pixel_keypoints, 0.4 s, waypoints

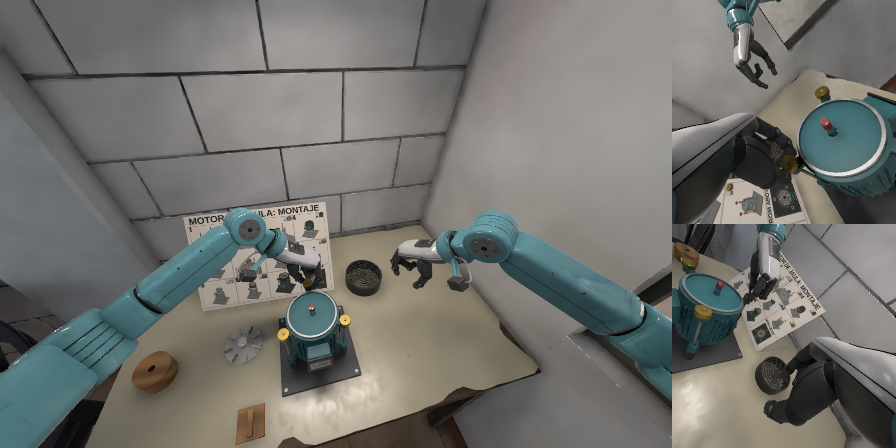R 172 130 546, -1 78 63, -69 -46 56, 23, tips 15 20 124, 15 73 126, 6 43 74. L -74 149 571, 0 78 63, -97 15 -18, 2, tips 3 -36 124, 27 -61 126, 7 -45 70. Base. Camera 1432, 0 -78 -63

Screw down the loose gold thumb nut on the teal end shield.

R581525501576585505563571497t500500500i500500500m500500500 L465536501465587500476583502t498506500i501495500m500500500 B500500500
